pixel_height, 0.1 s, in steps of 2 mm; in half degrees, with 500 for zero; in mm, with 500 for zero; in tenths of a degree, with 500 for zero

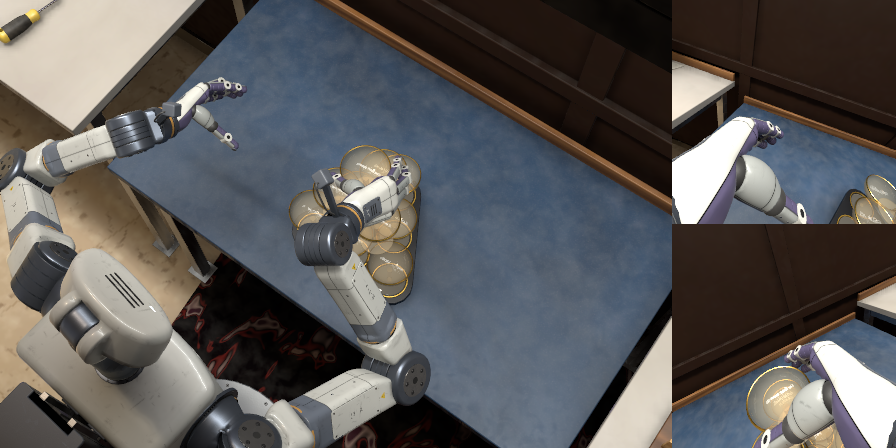R -15 1469 709, -17 62 77, 98 1 21, 96, tips 15 -12 123, 21 105 124, 4 106 125, -13 107 121, -28 104 102. L -260 1533 857, 77 64 -5, -7 0 -100, 96, tips 15 12 123, 21 -106 124, 4 -106 126, -13 -107 122, -28 -104 102. Base. Camera 2560, -4 92 38, 100 5 0

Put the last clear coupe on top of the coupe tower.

R381167557502500500499t500500500i500501500m500500500r500499500l500500500 Lt500500500i500499500m500500500r500500500l501501500 B500500500
